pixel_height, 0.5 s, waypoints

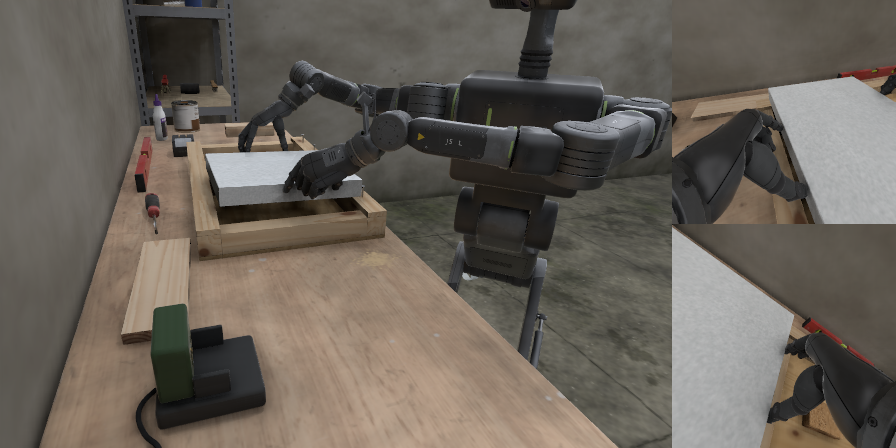R -178 308 1135, -5 100 -7, -96 -7 -27, 95, tips 11 -8 122, 20 98 126, 4 106 125, -13 107 122, -28 104 102. L -43 304 855, -25 80 54, 94 6 34, 65, tips 17 8 123, 15 -99 126, 6 -44 74, -10 -40 67, -21 -39 60. Camera 426, 1 41 91, 100 -3 0

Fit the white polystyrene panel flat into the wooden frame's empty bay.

R266155109499503502501t508500500i502501499 L308191111499504503499t501500500i503501501m500500500l500499500
